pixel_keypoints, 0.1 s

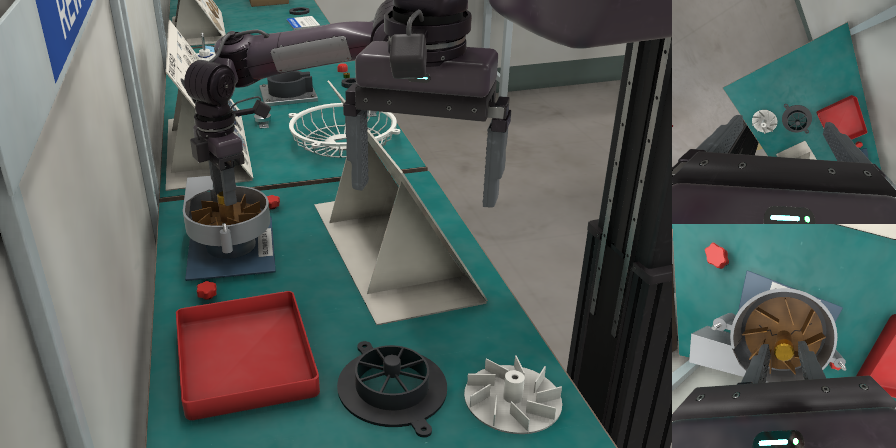R -202 -56 1336, 4 87 50, 52 41 -75, 38. L 79 -38 667, 4 86 50, -94 -14 32, 110. Base. Camera 1514, -4 -86 -50

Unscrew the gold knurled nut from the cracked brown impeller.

R381361499389442502388463497 L589243500519424500658450500 B500500500
